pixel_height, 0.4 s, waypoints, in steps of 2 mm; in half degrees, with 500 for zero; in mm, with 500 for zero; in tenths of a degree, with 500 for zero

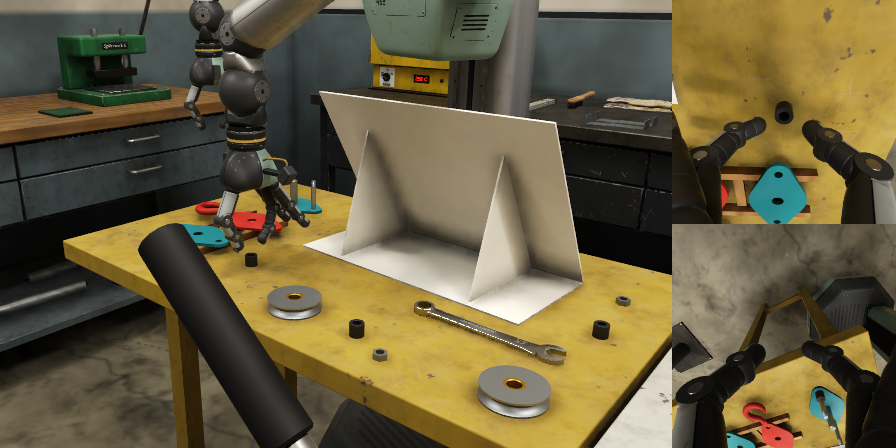R -282 259 1497, 0 100 0, 89 0 46, 32, tips 0 -26 145, 23 100 131, 0 24 147, -23 100 132. L -135 355 983, 0 100 0, -69 0 -73, 32, tips 0 26 145, 23 -99 133, 0 -24 147, -23 -98 133. Base. Camera 1263, 0 32 95, 100 0 0

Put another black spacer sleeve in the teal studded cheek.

R212121502500500500501t500500500i500503497m500500500r500503497 L249255438500500500501t500501500i500496496m500500500r500496496 B500500500
